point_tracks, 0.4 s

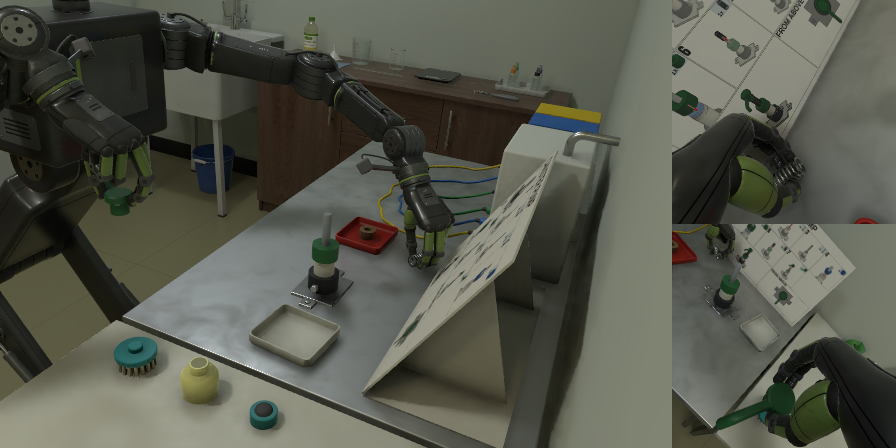R -298 -44 783, -7 88 46, 98 16 -15, 31, tips 15 23 124, 24 67 126, 6 69 125, -10 43 56, -22 42 51. L 160 65 1087, -5 90 44, -50 -40 76, 18, tips 15 -29 124, 24 -63 125, 7 -62 126, -10 -41 58, -22 -41 52. Base. Camera 563, 7 -89 -46
0: (109.3, 106.1, 0.727)
1: (102.0, 188.5, 0.786)
2: (135.7, 194.0, 0.779)
3: (0.015, 0.023, 0.124)
4: (0.024, 0.067, 0.126)
5: (0.006, 0.069, 0.125)
6: (-0.010, 0.043, 0.056)
7: (-0.022, 0.042, 0.051)
10: (426.1, 199.3, 1.035)
11: (412.3, 252.3, 1.102)
12: (424.6, 261.2, 1.073)
13: (0.015, -0.029, 0.124)
14: (0.024, -0.063, 0.125)
15: (0.007, -0.062, 0.126)
16: (-0.010, -0.041, 0.058)
17: (-0.022, -0.041, 0.052)
base: (0.000, 0.000, 0.000)

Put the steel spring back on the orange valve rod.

0: (109.1, 106.1, 0.727)
1: (106.8, 189.3, 0.785)
2: (130.6, 193.2, 0.780)
3: (0.018, 0.041, 0.120)
4: (0.022, 0.058, 0.123)
5: (0.006, 0.060, 0.122)
10: (427.0, 191.8, 1.027)
11: (415.4, 247.3, 1.089)
12: (422.9, 252.6, 1.071)
13: (0.015, -0.036, 0.122)
14: (0.024, -0.062, 0.124)
15: (0.006, -0.058, 0.124)
17: (-0.021, -0.041, 0.052)
